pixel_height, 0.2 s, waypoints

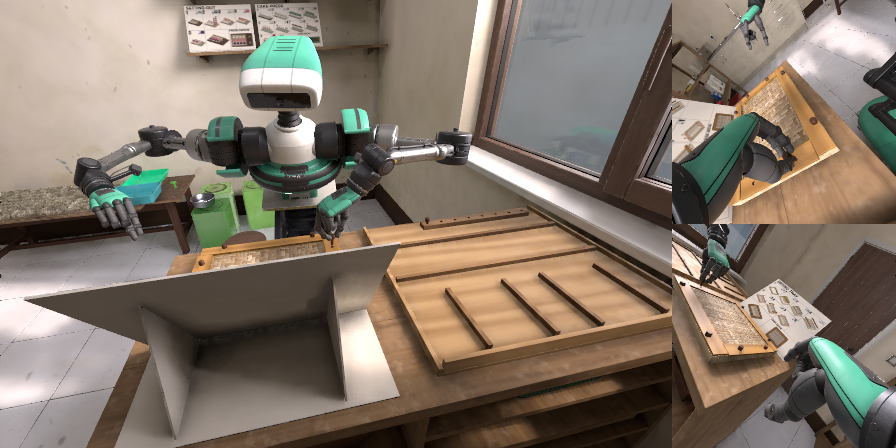R -508 362 632, 36 88 -32, 65 -48 -58, 50, tips 15 2 124, 15 91 125, 6 44 74, -9 40 66, -21 40 59. L -26 406 669, -4 100 -1, 98 4 19, 5, tips 15 -36 124, 24 -54 125, 6 -58 125, -10 -43 56, -22 -42 51. Base. Camera 476, -2 49 87, 100 4 0

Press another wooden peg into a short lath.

R135232113500500500499t501501500i500500500m500500500r500500500l500500500 L332232070500500500495t500490497i499503499m500507497r500501501l500500501 B500500500
